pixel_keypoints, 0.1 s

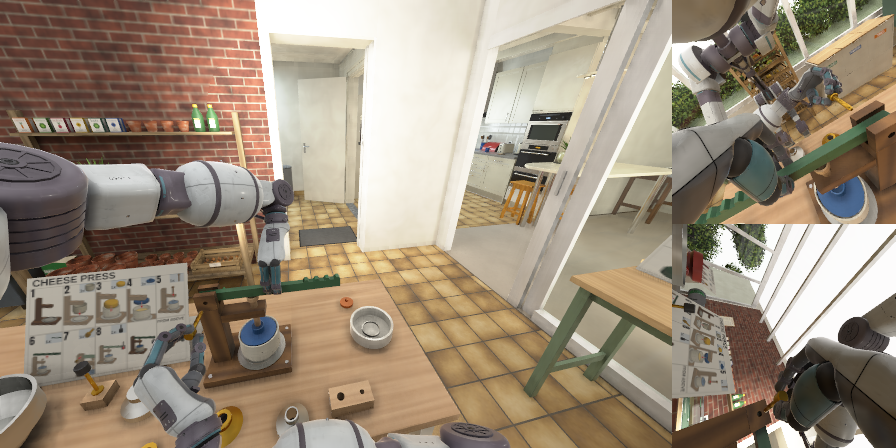R -315 245 480, -19 -40 90, -70 -59 -41, 10, tips 22 40 153, 34 73 155, 9 68 154. L -174 169 623, -1 93 37, -22 -37 91, 10, tips 21 -42 153, 33 -72 155, 9 -73 154. Base. Camera 673, 0 -91 -40

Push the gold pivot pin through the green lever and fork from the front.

R329752530360665516351660525t502519494i497487495m500494497 L432532500437585492437592507t504478493i498513495m499509496 B500500500
